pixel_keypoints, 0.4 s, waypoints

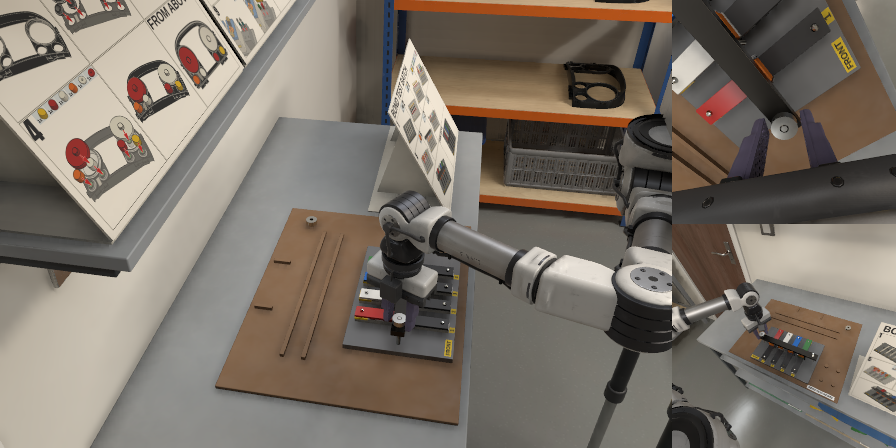R 112 166 1155, 2 80 60, 81 34 -47, 33. Base. Camera 915, -2 -80 -60

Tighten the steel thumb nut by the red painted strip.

R564561500548645482575632517 B500501500
